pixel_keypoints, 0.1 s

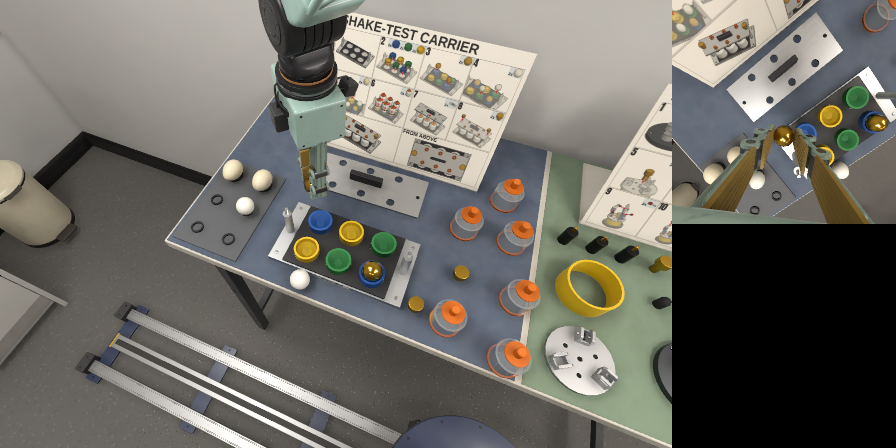R -46 -90 730, -1 51 86, 38 80 -46, 39. Base. Camera 680, 0 -52 -86

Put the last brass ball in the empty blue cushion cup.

R479393479477440480486468483 B500500500
